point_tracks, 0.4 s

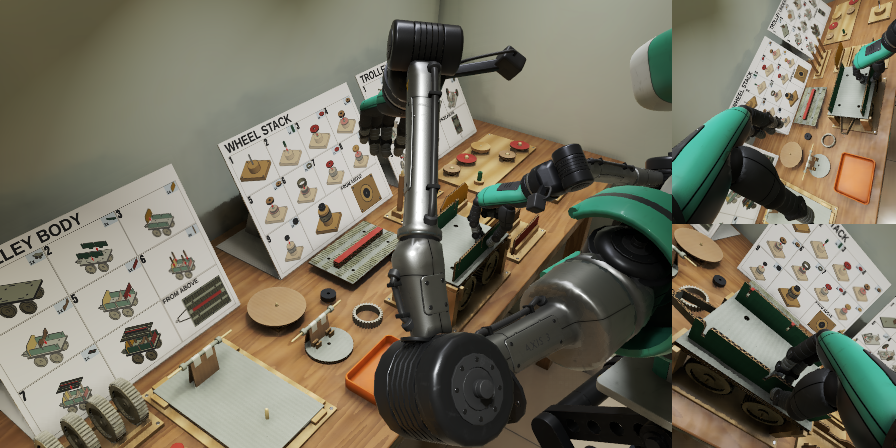R 283 26 1204, -8 79 61, -82 -40 41, 4, tips 15 35 124, 24 55 125, 6 54 125, -10 42 58, -22 41 53. L 88 -72 830, -1 83 55, 13 55 -83, 96, tips 15 12 123, 21 -106 124, 4 -106 125, -13 -107 122, -28 -104 102. Base. Camera 812, 1 -83 -55
0: (499.1, 184.6, 1.131)
1: (490.0, 239.4, 1.199)
2: (478.5, 234.4, 1.209)
3: (0.015, 0.035, 0.124)
4: (0.024, 0.055, 0.125)
5: (0.006, 0.054, 0.125)
6: (-0.010, 0.042, 0.058)
7: (-0.022, 0.041, 0.053)
10: (408.9, 79.8, 0.764)
11: (412.6, 190.2, 0.783)
12: (393.1, 147.7, 0.878)
13: (0.015, 0.012, 0.123)
14: (0.021, -0.106, 0.124)
15: (0.004, -0.106, 0.125)
16: (-0.013, -0.107, 0.122)
17: (-0.028, -0.104, 0.102)
base: (0.000, 0.000, 0.000)

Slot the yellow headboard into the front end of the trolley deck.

0: (499.1, 184.6, 1.131)
1: (492.8, 240.7, 1.197)
2: (475.8, 233.2, 1.212)
3: (0.015, 0.032, 0.124)
4: (0.024, 0.062, 0.125)
5: (0.006, 0.061, 0.125)
6: (-0.010, 0.042, 0.062)
7: (-0.022, 0.040, 0.057)
10: (409.0, 79.7, 0.764)
11: (412.7, 190.2, 0.782)
12: (393.2, 147.7, 0.878)
